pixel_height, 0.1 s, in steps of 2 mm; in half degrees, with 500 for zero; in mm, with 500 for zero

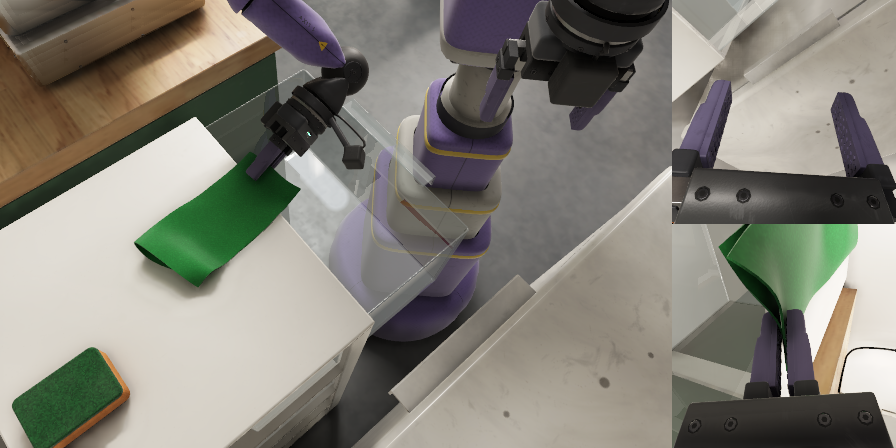R -79 575 356, -64 37 -67, -26 -93 -27, 4. L 185 329 271, 0 100 0, 100 0 -8, 68. Camera 1464, 4 90 44, 100 -5 0

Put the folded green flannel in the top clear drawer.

R258170444500500500496 L535109567500500500500
